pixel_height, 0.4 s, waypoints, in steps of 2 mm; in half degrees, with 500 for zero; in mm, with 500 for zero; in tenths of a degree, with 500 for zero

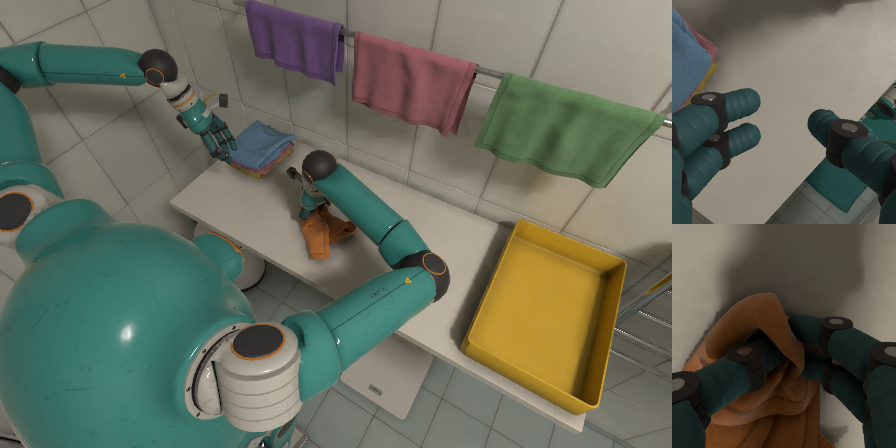R -78 766 639, -14 94 32, 58 -19 79, 0, tips 0 -7 143, 12 9 146, -12 11 145. L -280 627 707, 37 93 -3, 14 -9 -99, 27, tips 0 23 146, 12 -22 147, -12 -22 147. Base. Camera 1667, -2 79 61, 100 2 0

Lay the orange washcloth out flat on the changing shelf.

R311207451500500500523t500483502i500512500m500510502 L227151520500500500501t500501499i500499499m500500501
